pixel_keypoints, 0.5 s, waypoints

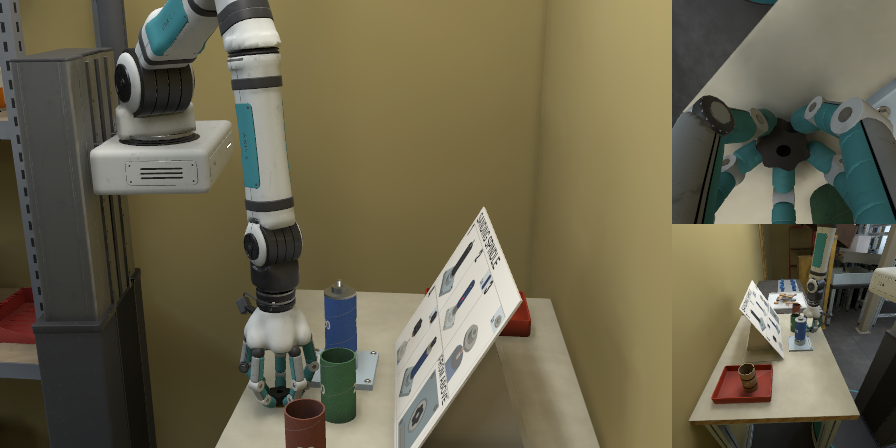R -88 266 1197, 2 96 29, 96 7 -28, 31, tips 0 -23 146, 22 -8 146, 14 20 147, -14 19 146, -22 -7 146. Camera 619, -2 -96 -29

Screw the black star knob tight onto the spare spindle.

R439611490432716487454718494t500510495i486505492m491486492r509489493l513505493
